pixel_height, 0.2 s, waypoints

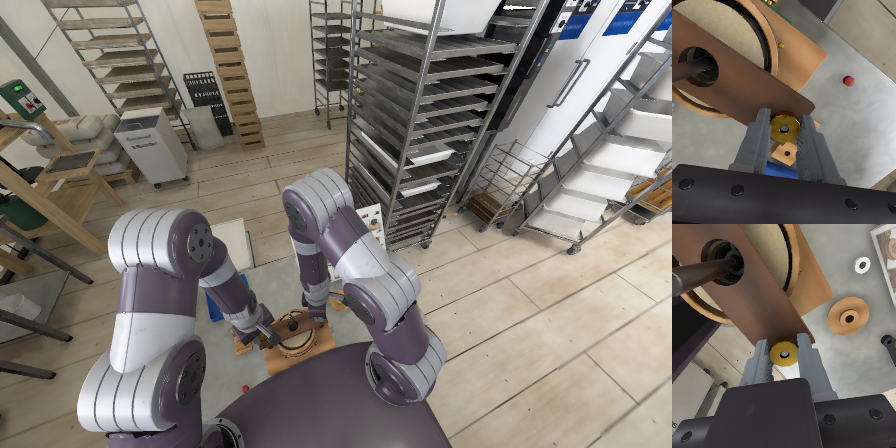R -52 726 286, 0 100 0, 2 0 100, 28. L -223 727 218, 0 100 0, -70 0 -71, 29. Base. Camera 938, 0 73 68, 100 0 0

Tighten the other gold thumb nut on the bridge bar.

R319312212500558500472 L261334211500558500472 B500500500
